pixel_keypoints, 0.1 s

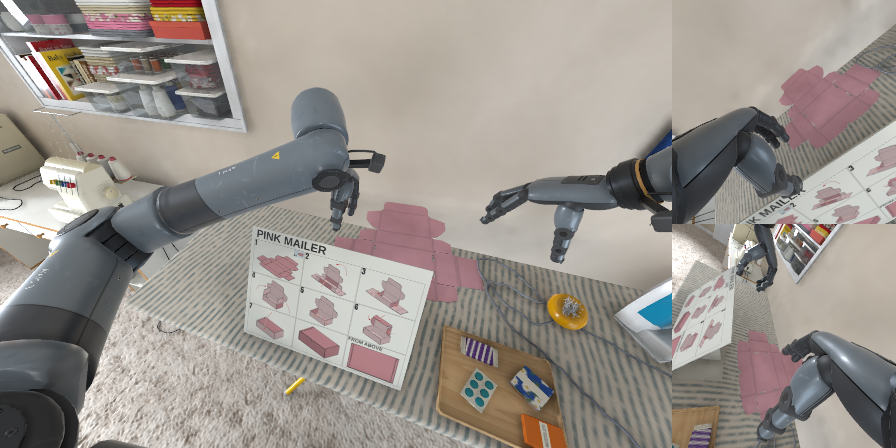R 329 18 436, -2 71 71, -60 -58 56, 96, tips 17 -13 122, 29 106 123, 6 107 125, -18 107 121. L 13 -17 520, -7 85 52, -32 47 -82, 54, tips 17 -11 124, 27 -82 125, 6 -83 125, -16 -82 121. Base. Head 9 42. Camera 1575, 0 -74 -67

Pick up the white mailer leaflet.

R729429500t500500500i500500500m500500500r500500500 L509410505500504510509481499t500496500i500502500m500501500r500503500
